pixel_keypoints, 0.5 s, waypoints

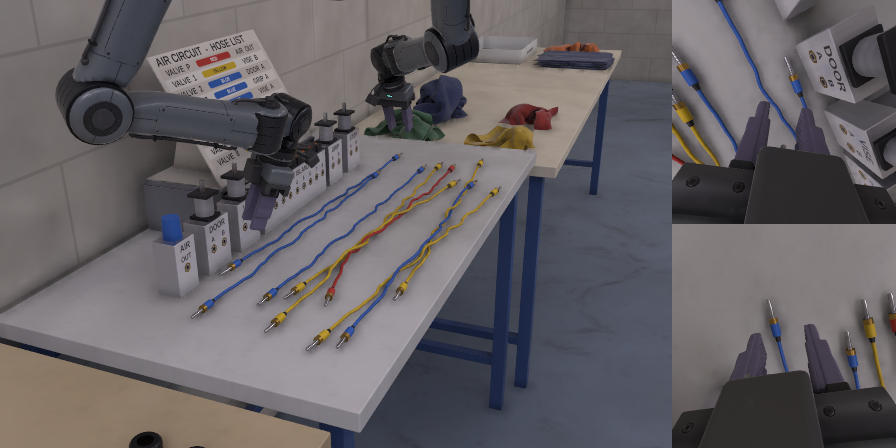R 175 -270 2000, 22 75 62, 85 17 -50, 41. L -154 -10 1384, -33 87 36, -46 -48 75, 29. Base. Camera 625, -3 -92 -38

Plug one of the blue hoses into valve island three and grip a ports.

R550313510550367508566370511 L428415517397490506414508514 B500500500
